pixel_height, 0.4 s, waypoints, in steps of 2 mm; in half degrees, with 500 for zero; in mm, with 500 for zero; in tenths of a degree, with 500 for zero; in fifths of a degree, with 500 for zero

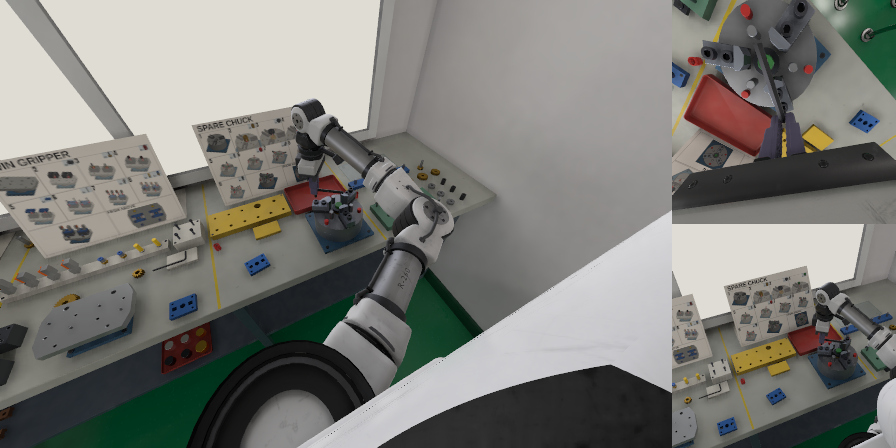R -66 454 546, 0 100 0, -21 0 -98, 7. Base. Head -26 49. Camera 1474, 0 75 66, 100 0 0

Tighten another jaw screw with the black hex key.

R314188511500495500493 B500500500
